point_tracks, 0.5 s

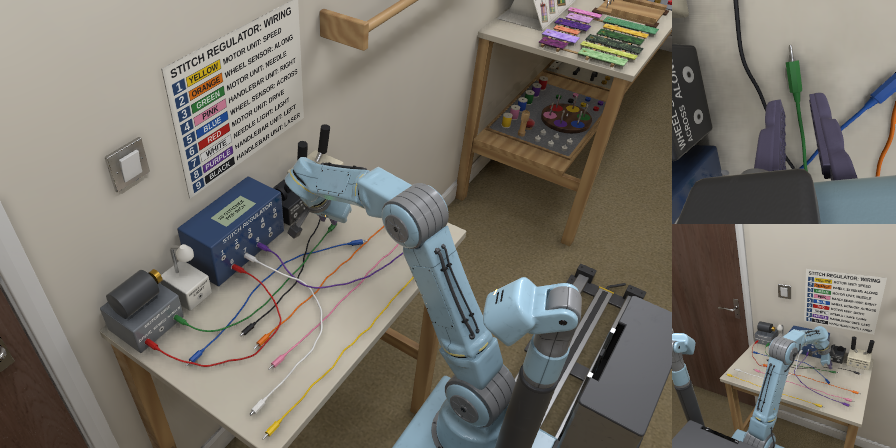R -28 -16 1560, 18 43 88, 90 30 -33, 20. Base. Camera 1939, -1 -74 -67
0: (313.7, 193.7, 1.454)
1: (316.9, 214.1, 1.566)
2: (331.0, 218.7, 1.553)
base: (0.000, 0.000, 0.000)

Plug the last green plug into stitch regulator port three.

0: (314.2, 196.8, 1.465)
1: (318.6, 216.9, 1.577)
2: (332.1, 221.8, 1.563)
